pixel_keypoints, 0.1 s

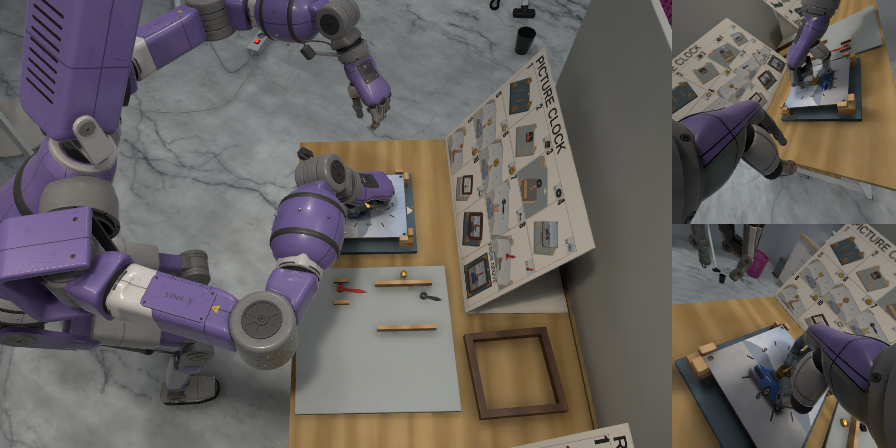R 69 -35 1185, 3 50 86, 91 -38 19, 6, tips 14 31 106, 19 62 107, 6 43 70, -10 41 62. L 66 -225 1246, 4 51 86, -64 -65 41, 16, tips 15 -25 125, 15 -68 125, 6 -43 74, -10 -41 66. Base. Camera 1043, -4 -50 -86

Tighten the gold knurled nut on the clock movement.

R533422500528474502537471499t506515492i502485492m500500497r500500497 L530282500525336499534349501t500499500i500500500m500500500r500500500 B500500500
